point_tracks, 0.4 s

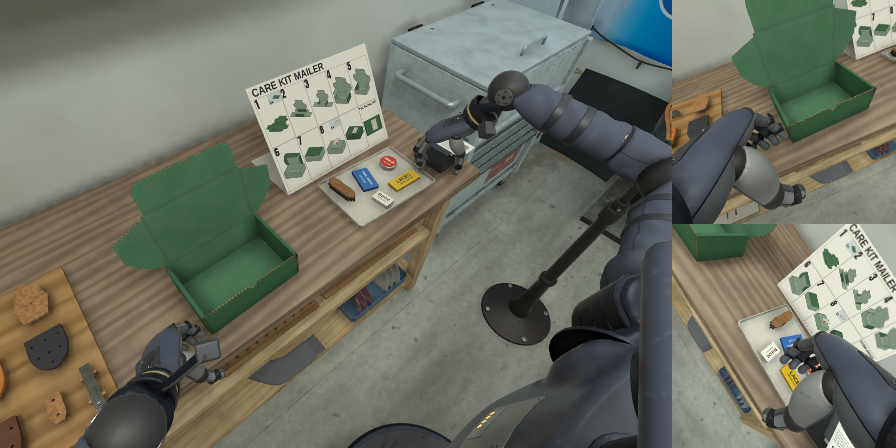R 243 -136 851, 9 67 73, -91 -24 33, 62, tips 15 8 125, 21 85 126, 4 86 126, -13 86 122, -28 88 109. L -211 213 586, 28 39 88, 63 61 -48, 62, tips 15 -8 124, 21 -85 126, 4 -85 125, -13 -86 121, -28 -88 109. Base. Camera 1578, 4 -63 -78
0: (444.4, 120.9, 0.763)
1: (455.2, 169.0, 0.838)
2: (420.3, 162.5, 0.865)
3: (0.015, 0.008, 0.125)
4: (0.021, 0.085, 0.126)
5: (0.004, 0.086, 0.126)
6: (-0.013, 0.086, 0.122)
7: (-0.028, 0.088, 0.109)
10: (151.5, 347.2, 0.481)
11: (217.3, 374.0, 0.567)
12: (194.2, 334.3, 0.606)
13: (0.015, -0.008, 0.124)
14: (0.021, -0.085, 0.126)
15: (0.004, -0.085, 0.125)
16: (-0.013, -0.086, 0.121)
17: (-0.028, -0.088, 0.109)
base: (0.000, 0.000, 0.000)

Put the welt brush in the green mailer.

0: (444.3, 121.1, 0.764)
1: (455.0, 169.1, 0.838)
2: (420.1, 162.5, 0.865)
3: (0.015, 0.009, 0.125)
6: (-0.012, 0.086, 0.122)
10: (151.4, 347.3, 0.481)
11: (217.3, 374.2, 0.567)
12: (194.1, 334.3, 0.606)
base: (0.038, 0.000, 0.006)
